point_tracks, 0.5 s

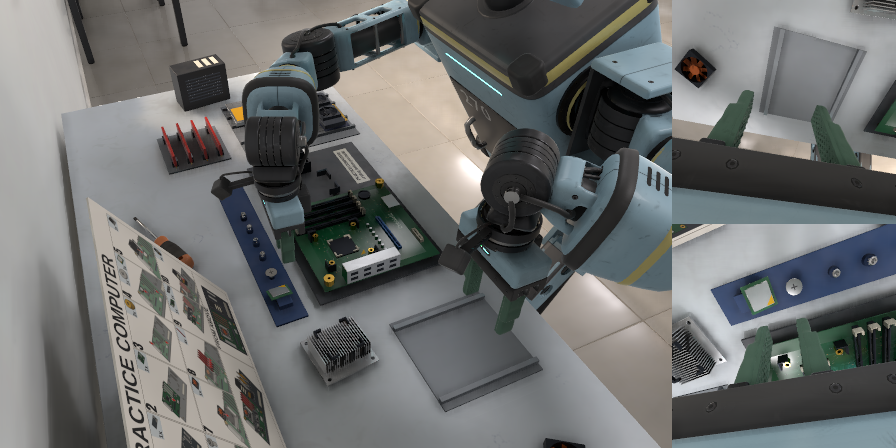R -83 40 933, 2 75 66, -31 -62 72, 27. L 193 102 722, 1 75 66, -40 -60 69, 60. Base. Camera 732, -2 -75 -66
0: (277.9, 189.7, 0.854)
1: (287.9, 256.6, 0.916)
2: (280.9, 238.0, 0.950)
10: (503.9, 234.0, 0.642)
11: (468.8, 281.8, 0.750)
12: (505.9, 326.0, 0.695)
base: (0.000, 0.000, 0.000)

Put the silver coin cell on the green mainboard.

0: (260.3, 200.3, 0.879)
1: (272.8, 264.9, 0.941)
2: (263.6, 246.1, 0.976)
10: (503.9, 234.0, 0.642)
11: (468.8, 281.9, 0.750)
12: (505.8, 326.0, 0.695)
